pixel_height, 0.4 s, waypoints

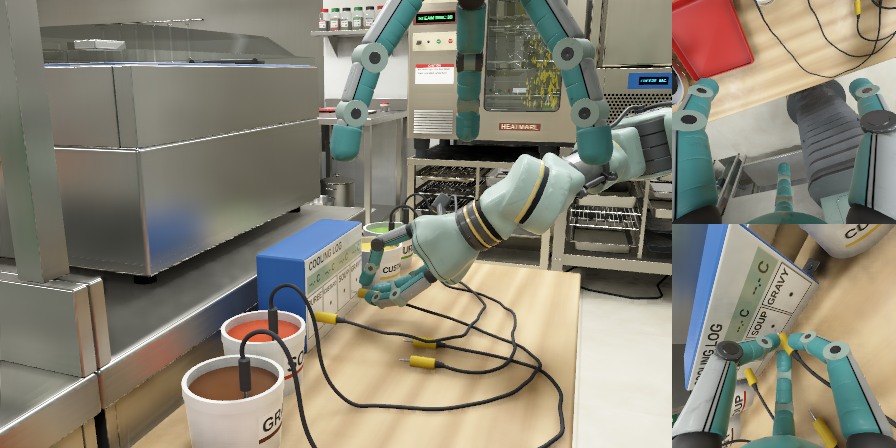R 49 277 773, -75 58 32, 54 81 -23, 11, tips 0 -13 146, 12 7 147, -12 7 147. L 84 39 400, 0 100 0, 22 0 98, 142, tips 0 82 147, 71 -41 147, -71 -41 147. Camera 328, 0 24 97, 100 1 0

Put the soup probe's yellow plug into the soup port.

R372285051499500497489t500500500i493500498m507499498 L465133288500500500500
